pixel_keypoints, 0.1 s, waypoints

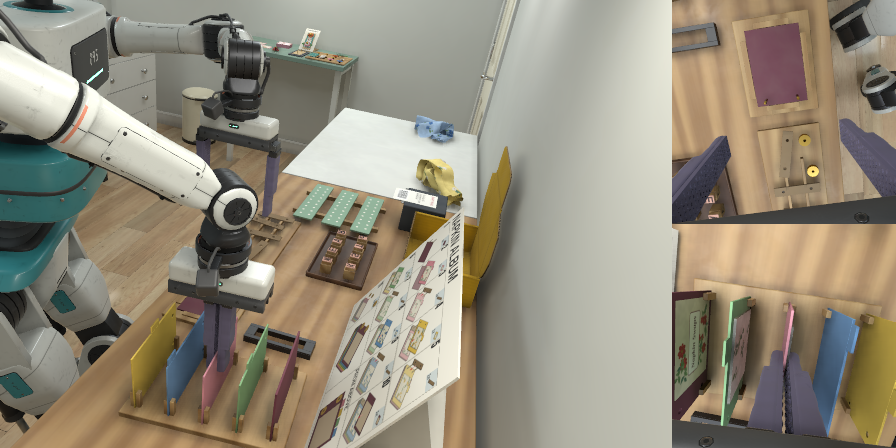R -170 195 735, -15 87 47, -97 -21 8, 4. L -189 -44 956, -14 87 47, -96 -24 15, 116. Base. Camera 620, 14 -87 -47

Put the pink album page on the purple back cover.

R386569476390676478376671478 L403373500366450499433475501 B500500500
